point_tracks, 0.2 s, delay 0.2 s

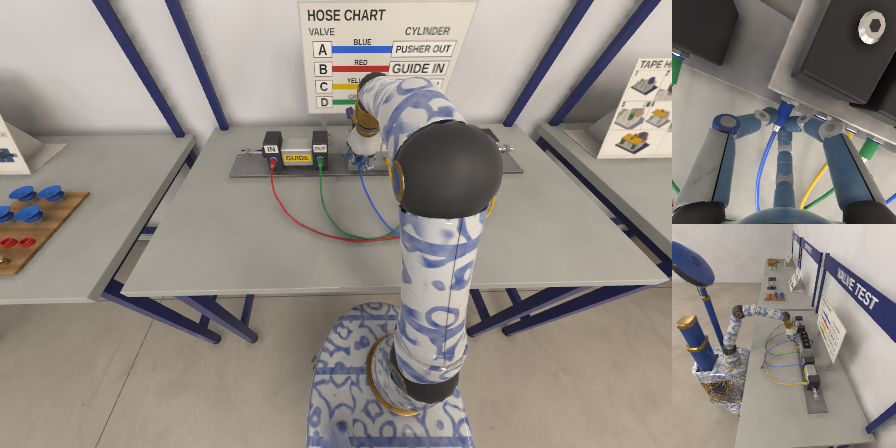R 76 -195 700, -1 29 96, 100 6 0, 8, tips 0 -17 146, 2 8 143, -9 7 144. Base. Head 0 53. Camera 505, 0 -61 -79
0: (364.8, 135.0, 0.585)
1: (354.9, 160.4, 0.700)
2: (363.9, 160.9, 0.700)
3: (0.000, -0.017, 0.146)
4: (0.002, 0.008, 0.143)
5: (-0.009, 0.007, 0.144)
base: (0.000, 0.000, 0.000)
head: (0.001, 0.918)

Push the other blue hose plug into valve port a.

0: (365.1, 136.4, 0.584)
1: (355.0, 161.1, 0.699)
2: (364.3, 161.7, 0.699)
3: (0.000, 0.006, 0.133)
4: (-0.014, -0.008, 0.126)
5: (0.013, -0.008, 0.127)
base: (0.001, 0.000, 0.000)
